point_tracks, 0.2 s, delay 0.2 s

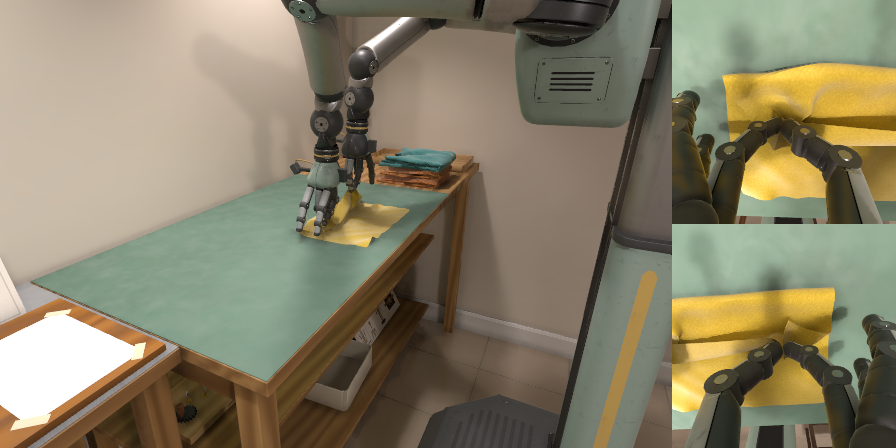R 48 -109 1145, -5 92 39, 48 -32 82, 0, tips 0 -10 146, 23 78 145, 0 6 148, -23 78 145. L -25 -15 1018, -2 92 38, 49 -33 81, 0, tips 0 5 144, 23 -82 143, 0 -7 149, -23 -78 145. Base. Camera 1207, -1 -93 -36
0: (355.1, 141.0, 1.098)
1: (350.7, 184.7, 1.137)
2: (353.9, 183.0, 1.153)
3: (0.000, -0.010, 0.146)
4: (0.023, 0.078, 0.145)
5: (0.000, 0.006, 0.148)
6: (-0.023, 0.078, 0.145)
10: (325.3, 169.8, 0.972)
11: (326.9, 215.5, 1.026)
12: (322.8, 218.0, 1.010)
13: (0.000, 0.005, 0.144)
14: (0.023, -0.082, 0.143)
15: (0.000, -0.007, 0.149)
16: (-0.023, -0.078, 0.145)
base: (0.000, 0.000, 0.000)

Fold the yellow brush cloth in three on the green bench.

0: (355.5, 141.0, 1.097)
1: (351.1, 184.8, 1.136)
2: (354.3, 183.0, 1.152)
3: (0.000, 0.022, 0.126)
4: (0.023, 0.079, 0.145)
5: (0.000, -0.040, 0.112)
10: (325.4, 169.3, 0.971)
11: (326.8, 215.2, 1.025)
12: (322.7, 217.7, 1.008)
13: (0.000, -0.021, 0.126)
14: (0.023, -0.078, 0.145)
15: (0.000, 0.038, 0.113)
